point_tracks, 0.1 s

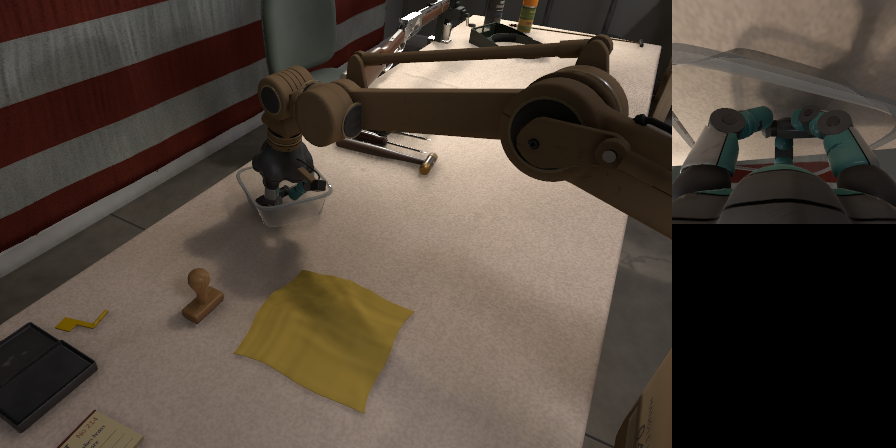R -105 -60 952, -12 69 72, -97 5 -22, 26, tips 0 -24 118, 17 10 117, -22 13 118. Camera 1297, 3 -80 -60
0: (283.4, 140.9, 0.866)
1: (292.2, 191.0, 0.957)
2: (268.1, 191.9, 0.947)
3: (0.000, -0.024, 0.118)
4: (0.017, 0.010, 0.117)
5: (-0.022, 0.013, 0.118)

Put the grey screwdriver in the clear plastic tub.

0: (283.6, 140.7, 0.865)
1: (288.0, 191.0, 0.955)
2: (272.7, 191.6, 0.948)
3: (-0.001, -0.018, 0.114)
4: (0.014, 0.009, 0.115)
5: (-0.011, 0.003, 0.108)
